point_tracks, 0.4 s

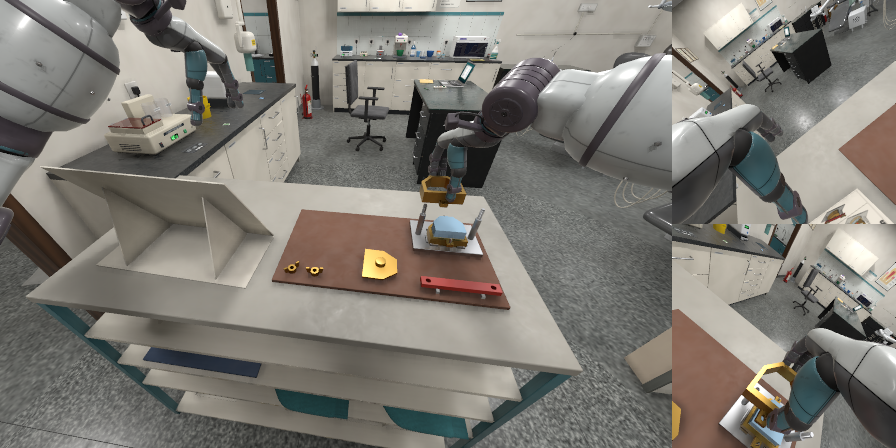R 266 -102 635, 0 78 63, -3 -63 78, 78, tips 21 8 153, 30 108 155, 6 105 154. L -268 -263 581, 0 78 63, -29 60 -74, 119, tips 21 14 152, 30 -130 154, 6 -130 154. Camera 509, 0 -78 -63
0: (457.0, 133.6, 0.559)
1: (450.0, 192.6, 0.596)
2: (435.8, 172.5, 0.673)
3: (0.021, 0.008, 0.153)
4: (0.030, 0.108, 0.155)
5: (0.006, 0.105, 0.154)
10: (199.2, 42.7, 0.506)
11: (195.6, 116.2, 0.529)
12: (234.7, 99.8, 0.633)
13: (0.021, 0.014, 0.152)
14: (0.030, -0.130, 0.154)
15: (0.006, -0.130, 0.154)

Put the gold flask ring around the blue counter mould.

0: (469.9, 163.0, 0.591)
1: (461.4, 215.5, 0.634)
2: (448.7, 197.0, 0.699)
3: (0.024, 0.047, 0.148)
4: (0.030, 0.082, 0.153)
5: (0.006, 0.091, 0.152)
10: (198.7, 43.0, 0.506)
11: (195.1, 116.4, 0.530)
12: (234.2, 100.0, 0.634)
